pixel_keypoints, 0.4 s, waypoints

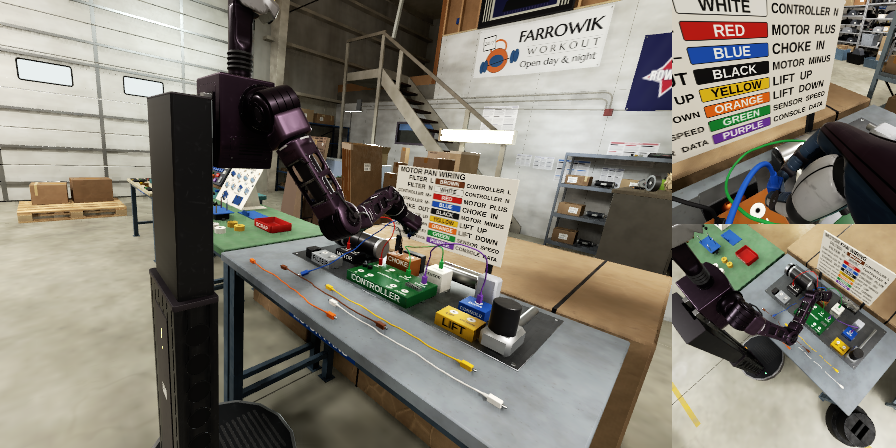R 264 27 1152, 4 62 79, 98 13 -15, 2, tips 12 30 104, 13 51 105, 6 38 53, -9 35 47, -18 35 43. Base. Camera 463, 8 -97 -24

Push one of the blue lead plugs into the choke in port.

R580500541574529537577529538t503512496i502488496m500500500r500500500l500500500 B500500500
